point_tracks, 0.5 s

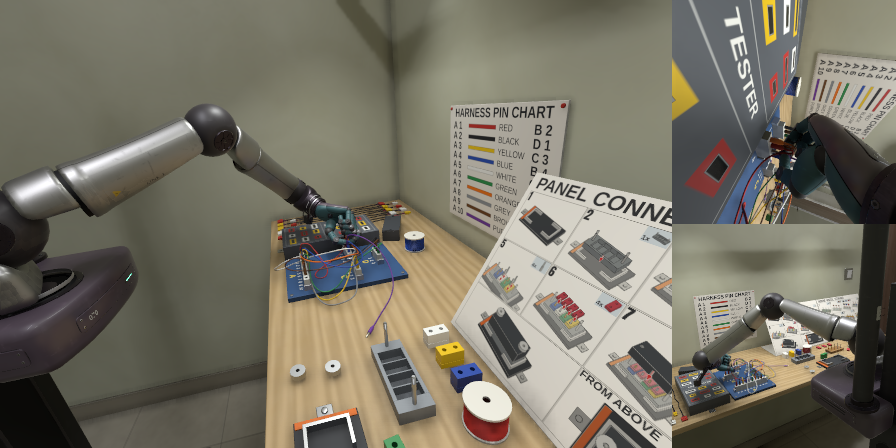R 32 57 838, 22 80 -56, 98 -18 13, 0, tips 16 39 106, 19 54 110, 7 45 63, -10 43 55, -22 42 51. Base. Camera 405, -12 -93 -35
0: (337.2, 209.5, 0.905)
1: (343.5, 244.9, 0.837)
2: (350.7, 243.5, 0.839)
3: (0.016, 0.039, 0.106)
4: (0.019, 0.054, 0.110)
5: (0.007, 0.045, 0.063)
6: (-0.010, 0.043, 0.055)
7: (-0.022, 0.042, 0.051)
base: (0.000, 0.000, 0.000)

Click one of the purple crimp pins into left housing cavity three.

0: (335.9, 210.0, 0.911)
1: (342.1, 245.2, 0.843)
2: (349.3, 243.8, 0.845)
3: (0.020, 0.057, 0.094)
4: (0.024, 0.035, 0.094)
7: (-0.021, 0.041, 0.051)
